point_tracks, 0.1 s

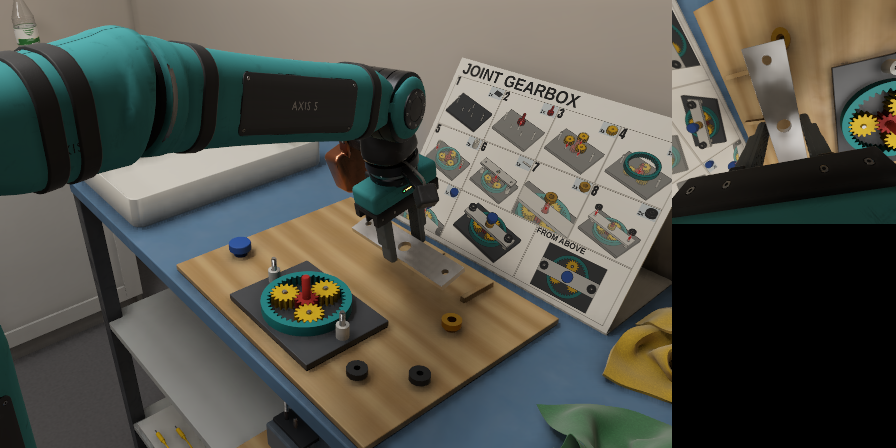R 97 27 919, 17 77 61, -77 49 -40, 44. Camera 591, -1 -86 -51
0: (392.8, 172.6, 0.846)
1: (419.2, 230.7, 0.932)
2: (386.2, 253.3, 0.906)

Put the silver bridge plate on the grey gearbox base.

0: (357.6, 163.3, 0.826)
1: (377.0, 232.5, 0.905)
2: (346.6, 248.3, 0.878)
